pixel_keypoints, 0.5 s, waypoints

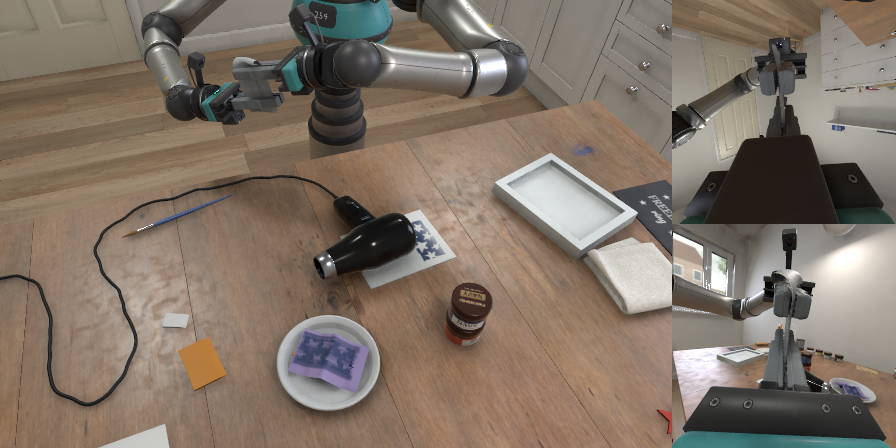R -106 -217 891, 85 9 -51, -44 65 -62, 2. L -162 -262 882, -85 -10 52, -44 67 -60, 3. Camera 744, 1 -67 -74

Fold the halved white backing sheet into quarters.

R390324508443319507439327511 L460257492400266493407258489
